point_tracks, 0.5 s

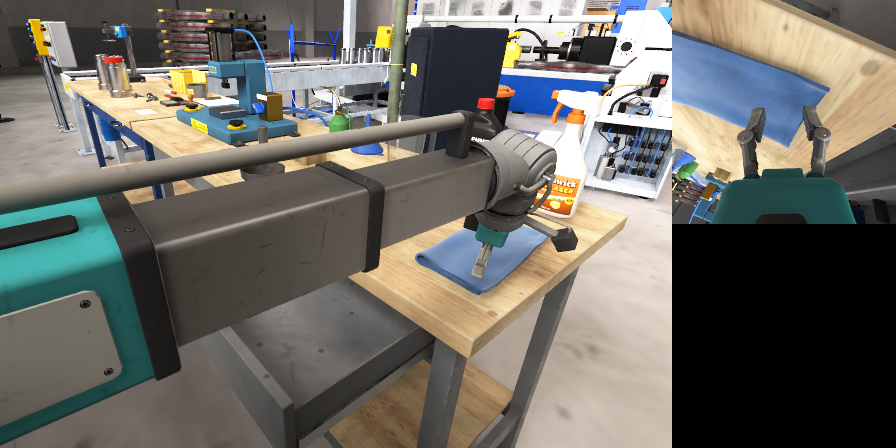R 239 60 628, 4 71 70, -49 63 -60, 40. Camera 1277, 2 -89 -45
0: (501.0, 205.1, 0.543)
1: (486.0, 247.4, 0.646)
2: (476.4, 272.4, 0.610)

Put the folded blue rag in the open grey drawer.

0: (471.7, 195.3, 0.583)
1: (469.8, 253.4, 0.660)
2: (450.6, 267.9, 0.625)
